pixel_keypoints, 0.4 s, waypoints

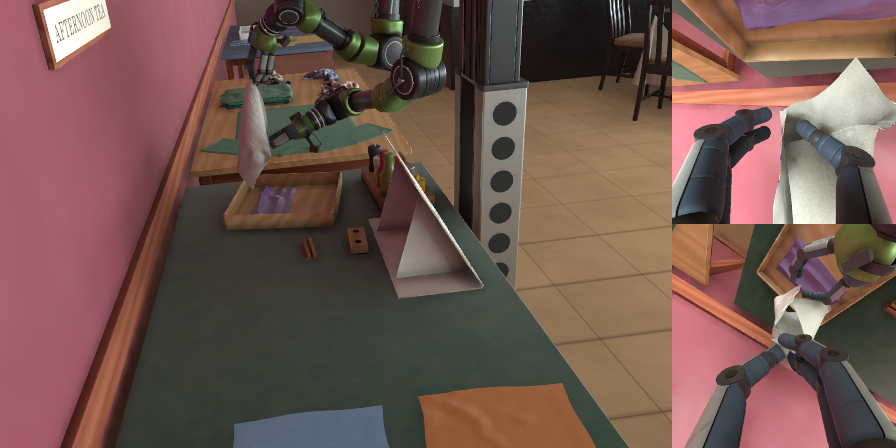R -223 -395 1731, -26 85 45, 67 50 -55, 0, tips 0 -4 145, 12 2 146, -12 3 148. L -190 -231 1829, -80 35 48, -32 42 -85, 27, tips 0 22 145, 12 -22 146, -12 -22 146. Base. Camera 743, -7 -90 -42

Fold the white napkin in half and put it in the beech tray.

R427220500415281501422287499t500520489i500485492m500482490 L461356503426387501433377505t500501500i500500500m500499500 B500500500
